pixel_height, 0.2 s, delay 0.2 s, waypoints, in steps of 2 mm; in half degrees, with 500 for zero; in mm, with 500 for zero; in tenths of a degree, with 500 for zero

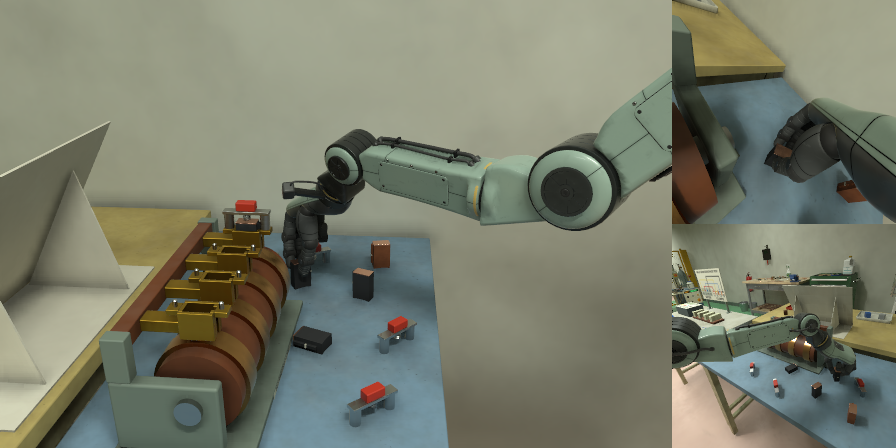R -69 485 986, -13 99 -5, -38 0 93, 15, tips 19 39 149, 32 72 150, 8 73 150, -14 50 70. Base. Camera 1332, 0 38 92, 100 1 0

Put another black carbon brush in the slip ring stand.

R299257428500499500485t502516495i498491497m499493497r500503497
